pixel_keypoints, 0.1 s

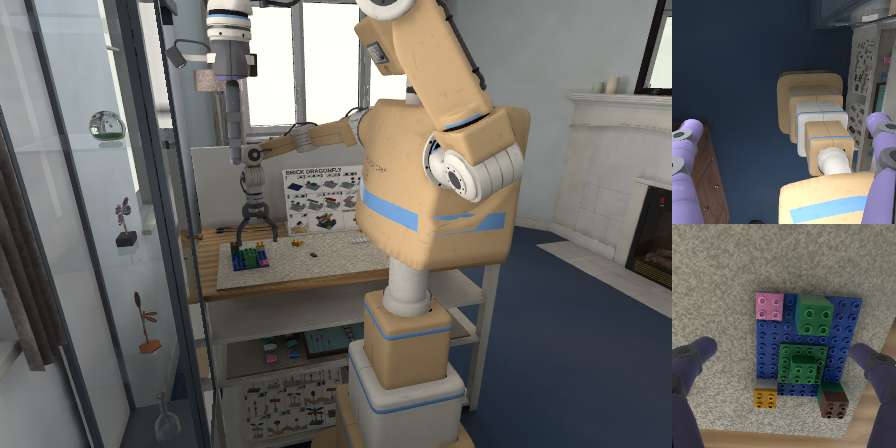R -281 59 1365, -1 93 36, -94 11 -31, 107, tips 0 -62 146, 0 61 147. L -155 -120 589, -4 94 34, -24 -34 91, 126, tips 0 75 146, 0 -74 147. Base. Camera 641, -1 -94 -35

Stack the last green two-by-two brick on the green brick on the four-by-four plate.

R433472527450516525420521525t500505500i500488500 L395258501400373501400396501 B500500500
